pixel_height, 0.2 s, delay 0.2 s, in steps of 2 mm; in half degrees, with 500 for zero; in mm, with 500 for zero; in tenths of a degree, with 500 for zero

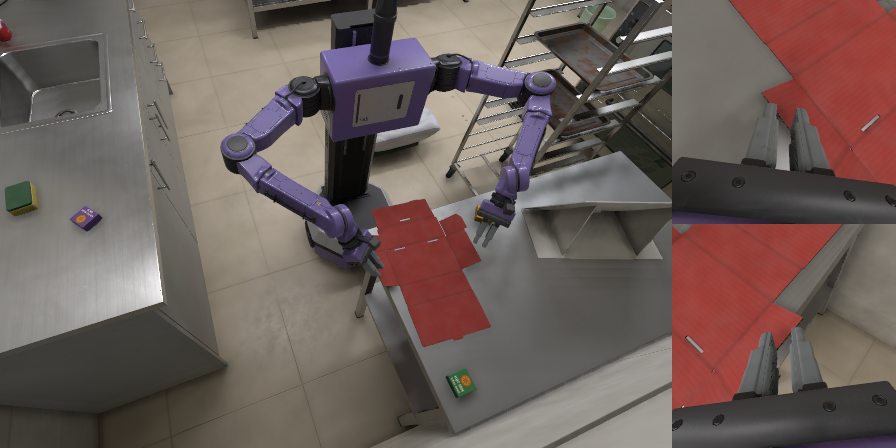R 151 933 416, 59 75 -32, -44 -3 -90, 18. L 483 933 514, -31 75 -59, -87 4 50, 17. Base. Camera 1802, 3 85 52, 100 -3 0

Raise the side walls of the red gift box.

R366276412507455509482 L481245412511545496483 B500500500
